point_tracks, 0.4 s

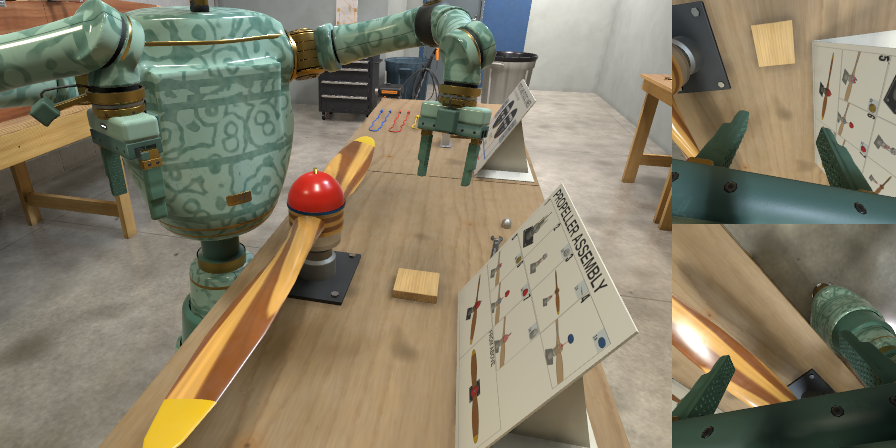R -281 -38 672, 0 90 44, -73 -30 62, 110. L 193 -89 847, -11 94 32, 83 26 -49, 72. Base. Camera 1433, 0 -90 -44
0: (119.2, 111.5, 0.620)
1: (158.9, 209.5, 0.632)
2: (115.9, 184.8, 0.712)
10: (455.9, 104.2, 0.809)
11: (467.9, 178.6, 0.825)
12: (419.4, 167.7, 0.870)
base: (0.000, 0.000, 0.000)

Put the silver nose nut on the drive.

0: (119.5, 111.5, 0.620)
1: (159.1, 209.5, 0.633)
2: (116.1, 184.8, 0.713)
10: (475.9, 121.4, 0.904)
11: (482.7, 184.7, 0.939)
12: (446.9, 179.7, 0.953)
